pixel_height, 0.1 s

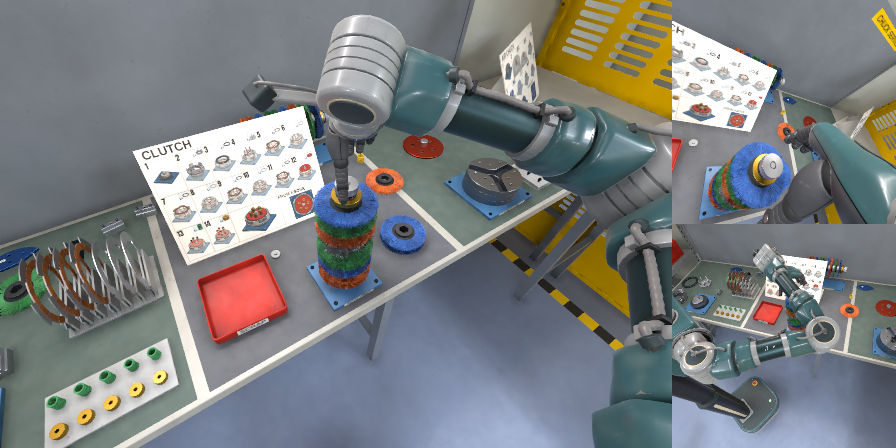R 11 322 395, 1 100 0, 2 0 100, 96, tips 15 -12 123, 21 106 124, 4 106 125, -13 107 122, -28 104 102. Base. Head -3 49. Camera 691, 0 75 66, 100 0 0

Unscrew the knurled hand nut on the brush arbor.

R344169369t500500500i500500500 B511466535
